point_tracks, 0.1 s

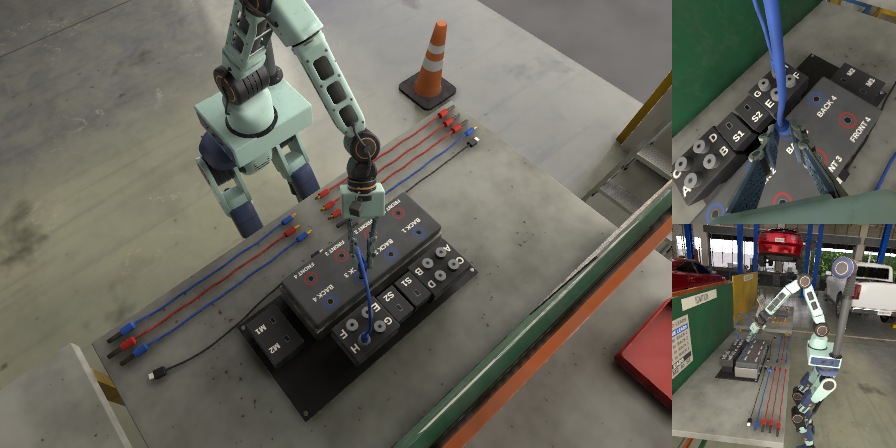R 63 85 1061, 3 90 43, -100 6 -4, 20. Base. Camera 1161, -1 -50 -87
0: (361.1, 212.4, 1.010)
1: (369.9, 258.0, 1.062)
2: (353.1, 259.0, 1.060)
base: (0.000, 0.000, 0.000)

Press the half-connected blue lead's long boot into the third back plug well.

0: (361.0, 213.4, 1.013)
1: (367.6, 258.9, 1.065)
2: (355.0, 259.7, 1.064)
